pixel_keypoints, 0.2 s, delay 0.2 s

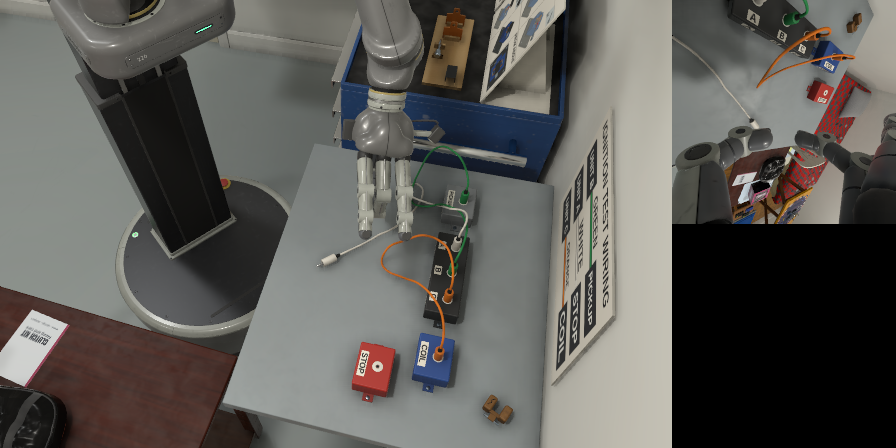R 64 -25 1002, -9 92 39, 8 39 -92, 26, tips 0 -26 158, 30 125 157, 0 23 160, -30 124 157. Base. Camera 976, -2 -55 -83

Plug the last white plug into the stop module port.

R530414513501494513511513527t500500500i500500500m500500499r500500500 B500500500
